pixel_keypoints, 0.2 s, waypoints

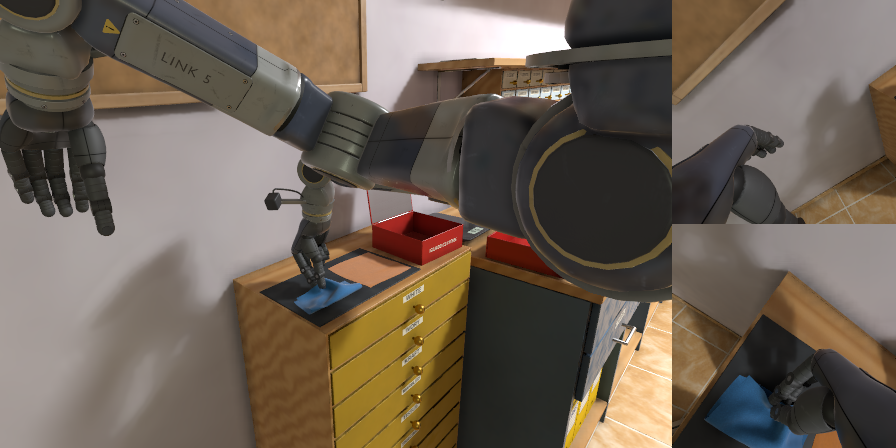R -35 119 814, 34 94 -6, -55 25 80, 0, tips 16 39 125, 24 48 125, 8 50 127, -10 42 57, -22 41 52. L -269 -12 434, 4 94 33, 70 20 -69, 96, tips 15 12 123, 21 -106 124, 4 -106 125, -13 -107 122, -28 -104 102. Camera 404, -4 -94 -33

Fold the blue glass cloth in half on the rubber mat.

R463503501485584501480586501t500511497i498496498m499493496r500500500l500500500 L225309500271497500241468499
